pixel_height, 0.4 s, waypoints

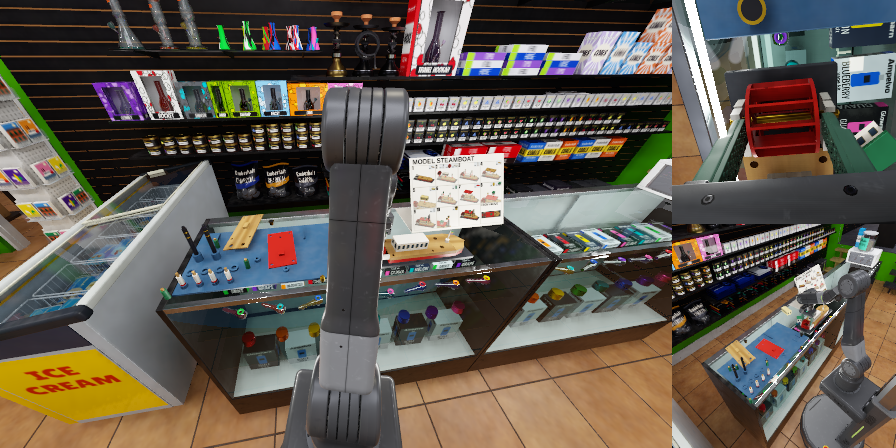R 137 506 588, 0 100 0, -15 0 99, 62. Head 4 36. Camera 579, 0 59 81, 100 0 0

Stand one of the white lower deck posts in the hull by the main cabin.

R374236097500499500500 E501500
